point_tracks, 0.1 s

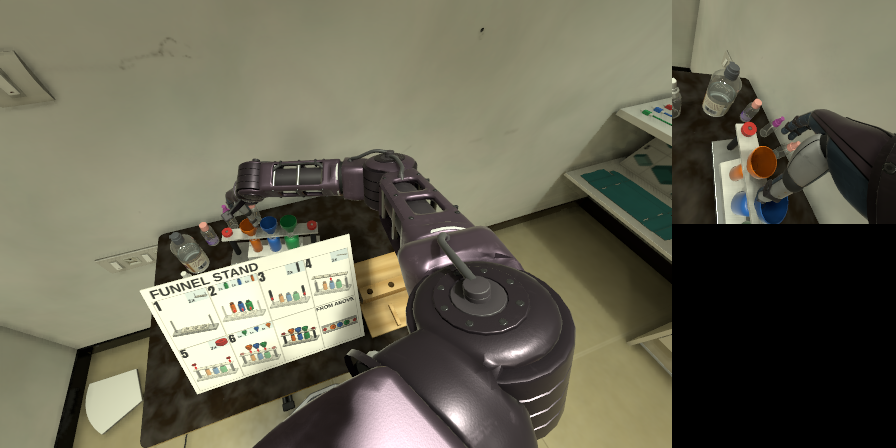R -241 -23 701, 1 60 80, -75 -53 40, 74, tips 12 -4 105, 20 82 105, 5 83 106, -8 34 56, -18 33 50. Base. Head -42 52. Camera 740, 0 -61 -79
0: (228.6, 181.0, 0.605)
1: (254.7, 223.6, 0.682)
2: (233.0, 205.3, 0.720)
3: (0.012, -0.004, 0.105)
4: (0.020, 0.082, 0.105)
5: (0.005, 0.083, 0.106)
6: (-0.008, 0.034, 0.056)
7: (-0.018, 0.033, 0.050)
base: (0.000, 0.000, 0.000)
head: (-0.741, 0.914)

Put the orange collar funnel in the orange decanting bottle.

0: (224.4, 176.6, 0.565)
1: (252.8, 222.3, 0.642)
2: (229.8, 203.0, 0.680)
4: (0.020, 0.083, 0.105)
6: (-0.008, 0.034, 0.055)
7: (-0.018, 0.032, 0.050)
head: (-0.740, 0.914)
